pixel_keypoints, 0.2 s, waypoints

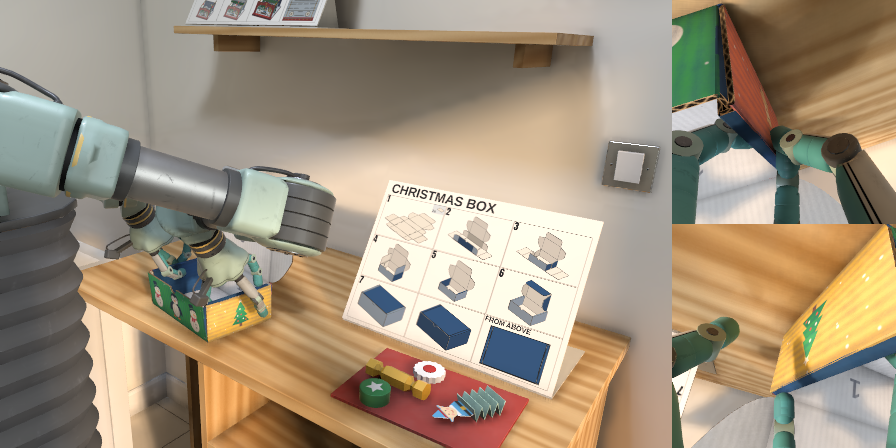R -166 144 1077, 33 71 62, -65 -30 69, 82, tips 0 -45 147, 48 25 147, -41 24 146. L -342 89 1233, 27 67 69, -86 -15 49, 11, tips 0 -4 142, 12 -22 142, -11 -3 138. Base. Camera 540, 3 -95 -31

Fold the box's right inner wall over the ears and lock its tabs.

R386556504427634506403608497t500500500i498494500m504497501 L314508501335560503348566500t492474477i495541485m516505490 B500500500
